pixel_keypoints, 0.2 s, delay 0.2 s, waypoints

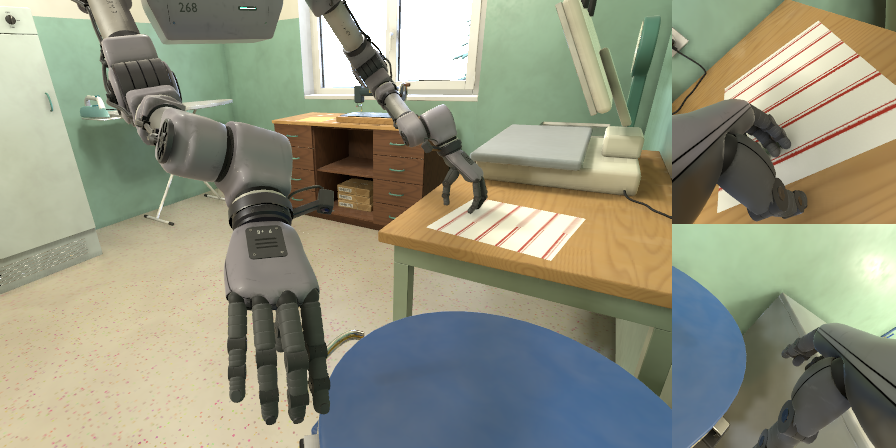R -41 135 366, 2 99 14, 32 12 -94, 96, tips 15 -12 123, 26 105 124, 5 106 125, -16 106 122, -40 102 103. L 327 -53 1027, -7 89 45, -83 -30 47, 51, tips 15 -14 125, 24 -80 125, 5 -79 125, -14 -80 122, -35 -80 110. Base. Camera 1136, -4 -92 -38

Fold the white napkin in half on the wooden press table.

R451524499444674499471762499 L628403506607463503628473507t500500500i500501500m500500500r500499500l500500500 B500500500
